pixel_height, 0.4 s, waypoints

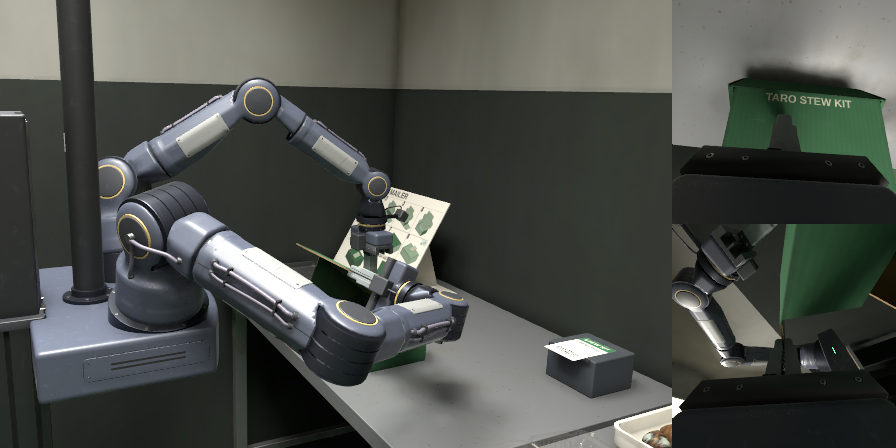R 48 350 1205, -67 -12 73, -39 89 -22, 2. L 87 424 1404, 0 100 0, 49 0 -87, 0. Base. Camera 559, 0 20 98, 100 -2 0

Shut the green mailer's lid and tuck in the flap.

R353289175540500427499 L369281131500500499501 B500500500
